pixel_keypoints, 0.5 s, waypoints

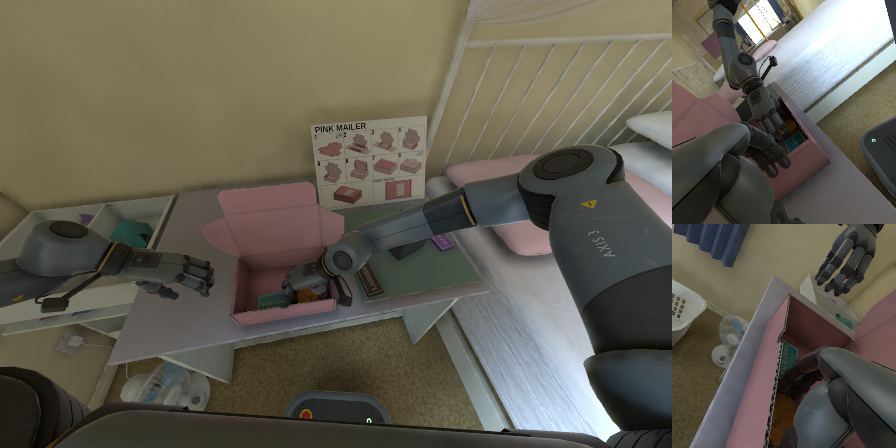R -79 195 609, -2 67 75, -100 -7 4, 60, tips 17 8 123, 27 85 124, 6 85 125, -16 85 121. L -336 155 513, 10 65 75, -98 19 -3, 57, tips 17 -10 124, 27 -83 125, 6 -84 125, -16 -83 121. Base. Head 3 48. Camera 1364, 0 -67 -74

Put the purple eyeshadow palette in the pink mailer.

R465564463486601469453597469t500500500i500500500m500500500r500500500 L316559502335604502372593502t500500500i500500500m500500500r500500500 B500500500 E501500
